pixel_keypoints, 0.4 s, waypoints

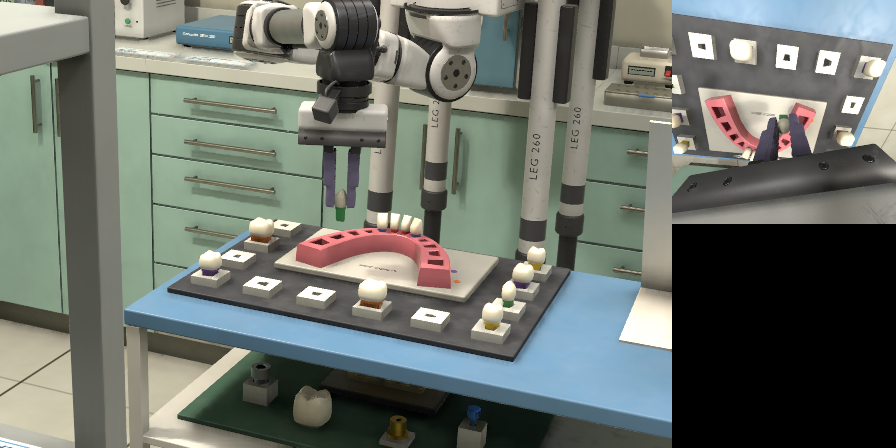R 6 -35 1458, -3 95 31, -100 -4 4, 16. Camera 554, 3 -95 -32

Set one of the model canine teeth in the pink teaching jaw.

R588324540593452543574455535
